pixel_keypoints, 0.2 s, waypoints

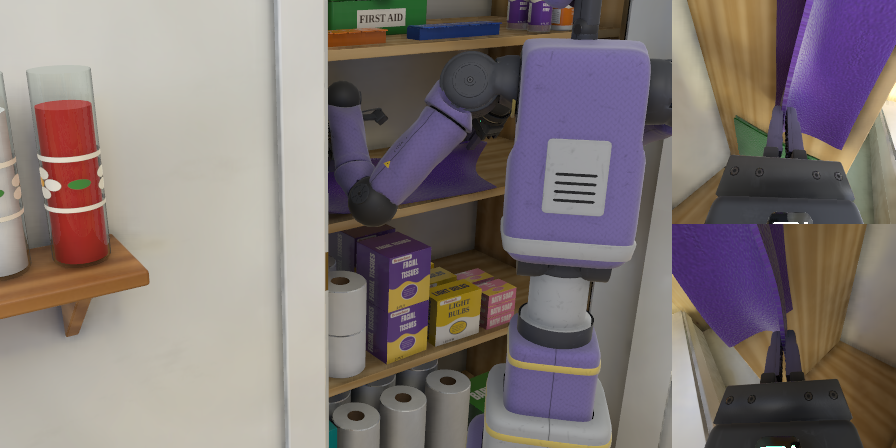R 289 -175 1584, -27 53 81, -36 -83 42, 3. L -11 -119 1459, -13 59 80, 37 78 -51, 3. Camera 1357, 0 -94 -34

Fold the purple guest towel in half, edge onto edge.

R660310486640371489636362487 L502343479499403488495392485
